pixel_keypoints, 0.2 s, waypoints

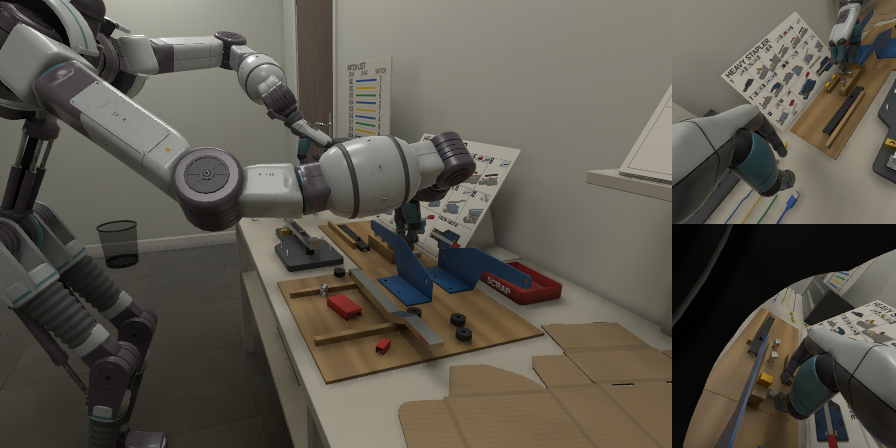R 166 37 997, -2 92 39, -21 -39 90, 10, tips 21 37 153, 23 79 155, 9 55 93. L -59 -152 1300, 0 95 30, -99 -3 11, 13, tips 21 -34 153, 23 -81 155, 9 -54 93. Camera 385, 0 -96 -30

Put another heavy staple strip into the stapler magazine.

R573452502572529497565519504t500500501i499501500m500500500 L480366500474425500486425500t500500500i500500500m500500500
